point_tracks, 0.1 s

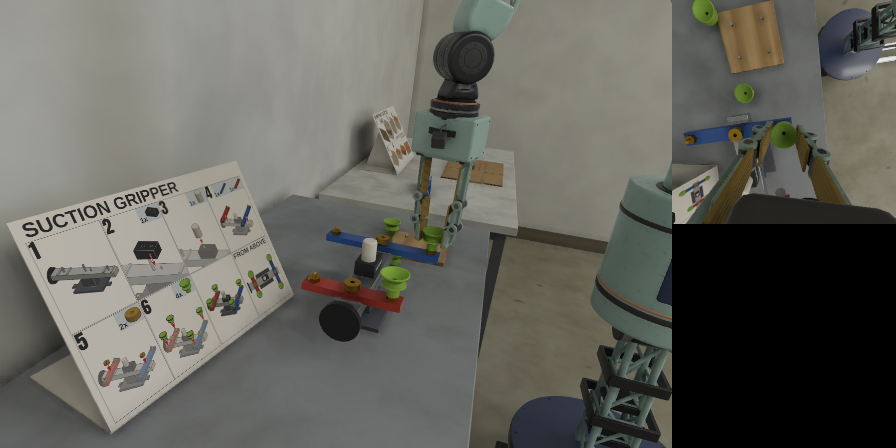R 204 16 916, -6 92 38, 80 28 -53, 46. Base. Camera 500, 6 -92 -38
0: (442.4, 174.6, 0.870)
1: (419.0, 226.0, 0.934)
2: (448.3, 235.1, 0.899)
base: (0.000, 0.000, 0.000)

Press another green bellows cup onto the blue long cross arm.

0: (442.1, 176.3, 0.872)
1: (420.9, 228.2, 0.933)
2: (445.7, 236.0, 0.903)
